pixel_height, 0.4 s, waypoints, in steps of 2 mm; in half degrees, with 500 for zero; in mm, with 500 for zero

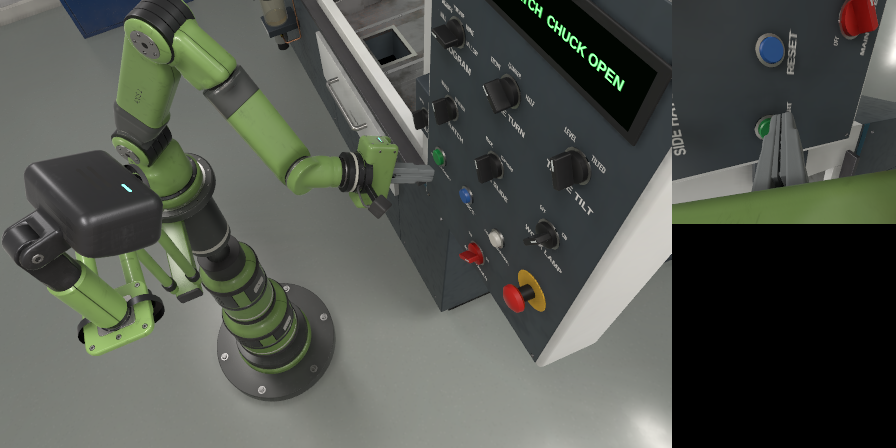R 74 692 535, 90 40 20, -28 85 -45, 0. Camera 1722, -11 83 54, 99 13 0

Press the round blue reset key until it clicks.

R447200515500500500501
